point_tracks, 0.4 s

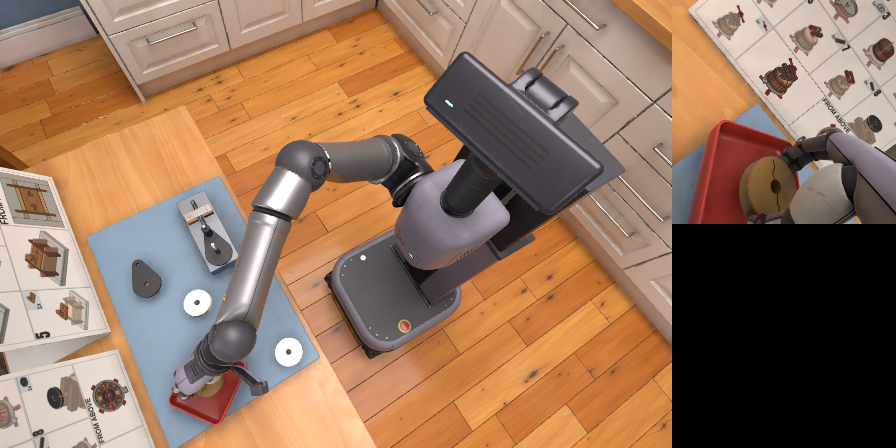R -245 295 711, -5 38 92, -86 45 -24, 48, tips 13 7 105, 20 69 105, 5 68 105, -8 36 47. Base. Camera 1640, 6 -38 -92
0: (185.6, 379.2, 0.601)
1: (222.3, 369.3, 0.719)
2: (188.1, 389.2, 0.703)
3: (0.013, 0.007, 0.105)
4: (0.020, 0.069, 0.105)
5: (0.005, 0.068, 0.105)
6: (-0.008, 0.036, 0.047)
base: (0.000, 0.000, 0.000)

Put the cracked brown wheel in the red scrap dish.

0: (189.7, 377.6, 0.626)
1: (221.3, 370.2, 0.743)
2: (194.9, 385.5, 0.730)
3: (0.013, 0.009, 0.105)
4: (0.020, 0.068, 0.105)
5: (0.005, 0.067, 0.105)
